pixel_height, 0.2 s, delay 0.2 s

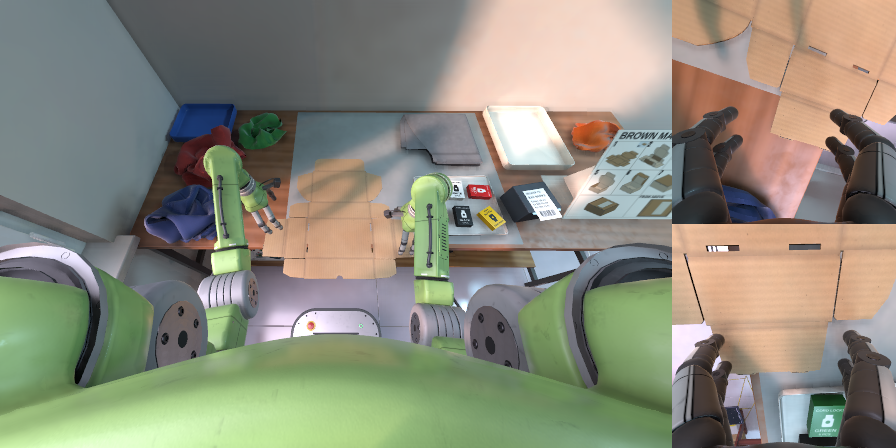R 229 715 322, 0 100 3, 0 -3 100, 126, tips 18 -74 146, 18 74 147, -18 74 146, -18 -74 147. L -214 675 367, 21 98 -1, 29 -7 -95, 103, tips 18 59 147, 18 -59 147, -18 -58 146, -18 60 147. Base. Head 0 64. Camera 740, 0 90 44, 100 0 0

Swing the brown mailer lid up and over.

R402230025505500500500t500500500i500500500m500500500r500500500 L271203073507472482481t500489500i500510500m500510500r500489500 B500500500
